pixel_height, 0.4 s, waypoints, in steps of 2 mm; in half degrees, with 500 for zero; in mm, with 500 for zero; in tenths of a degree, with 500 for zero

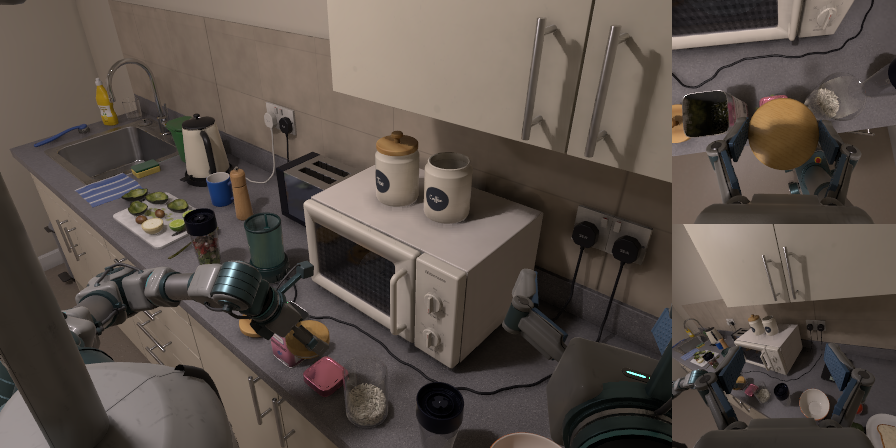R 186 285 318, 27 7 96, 94 20 -27, 96. L -97 712 736, 46 83 30, 56 -1 -83, 84. Base. Camera 1786, -3 53 85, 100 6 0

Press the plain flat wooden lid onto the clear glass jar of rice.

R593299751500500500500 L317337536500500500476 B500500500
